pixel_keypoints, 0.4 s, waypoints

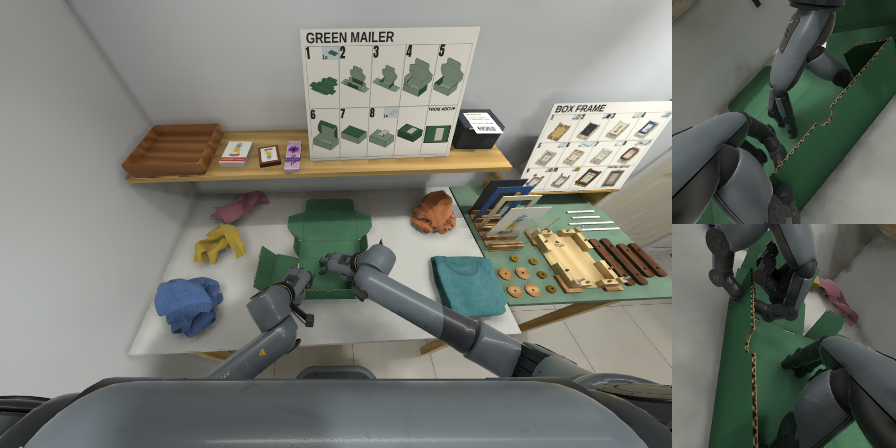R 5 177 743, -2 58 81, -87 -41 27, 96, tips 16 -13 122, 29 105 124, 6 107 124, -18 108 121. L -97 206 686, 1 57 82, -27 79 -55, 6, tips 17 -29 108, 25 -57 106, 6 -45 64, -13 -42 57. Base. Head 0 53. Camera 715, 0 -60 -80

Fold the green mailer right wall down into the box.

R501557514517594509487570512t500501501i500502500m500500501r500500500 L459576501464607498465590506t500501500i500498500m500500500r500501500 B500500500
